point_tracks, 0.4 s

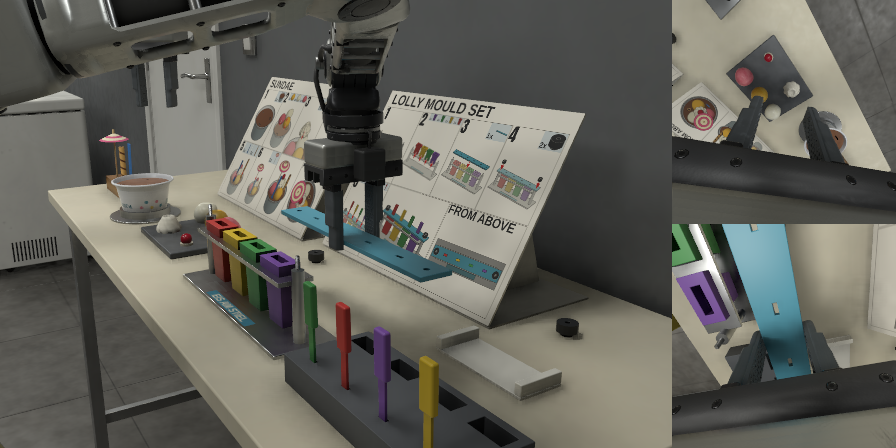R 23 15 845, 1 96 27, 86 -15 49, 41. L -300 -208 1151, 1 96 28, -95 -7 30, 46. Base. Camera 374, -1 -96 -27
0: (352.8, 137.9, 0.813)
1: (331.9, 239.0, 0.830)
2: (374.1, 231.1, 0.860)
10: (149.3, 24.0, 1.118)
11: (138.6, 98.2, 1.161)
12: (173.0, 98.9, 1.141)
base: (0.000, 0.000, 0.000)

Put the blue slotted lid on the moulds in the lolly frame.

0: (285.9, 119.0, 0.855)
1: (270.6, 215.0, 0.875)
2: (306.1, 209.4, 0.900)
10: (149.3, 23.7, 1.117)
11: (138.7, 98.0, 1.160)
12: (173.0, 98.7, 1.140)
